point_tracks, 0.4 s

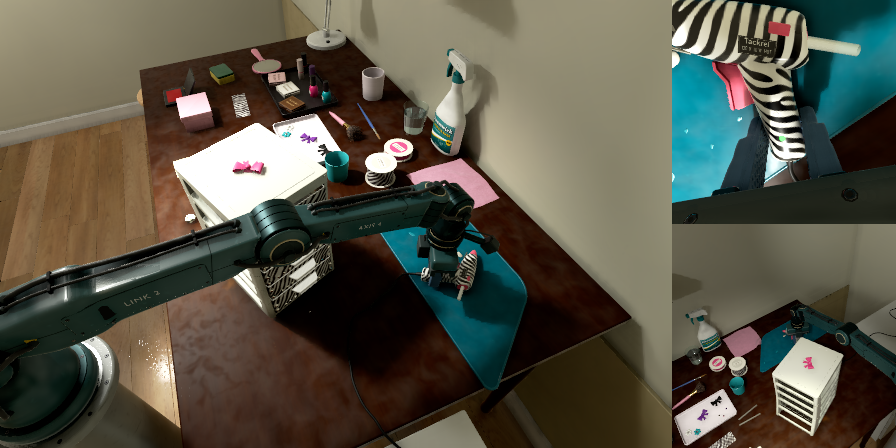R 209 108 817, 4 66 75, -8 75 -66, 27. Camera 1463, -4 -66 -75
0: (442.3, 238.2, 0.727)
1: (431.6, 264.4, 0.833)
2: (433.5, 282.9, 0.802)

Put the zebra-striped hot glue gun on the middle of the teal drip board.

0: (442.5, 237.9, 0.726)
1: (431.2, 259.2, 0.841)
2: (434.2, 288.2, 0.792)
